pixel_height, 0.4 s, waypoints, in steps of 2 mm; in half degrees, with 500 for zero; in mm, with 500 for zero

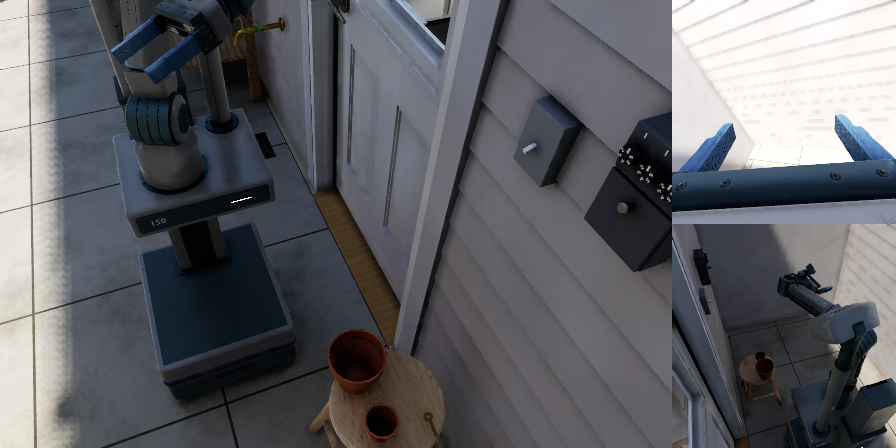R -259 389 612, -69 27 -67, -63 23 74, 110. Camera 1735, 1 76 65, 100 -1 0

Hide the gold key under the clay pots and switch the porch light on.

R157121624
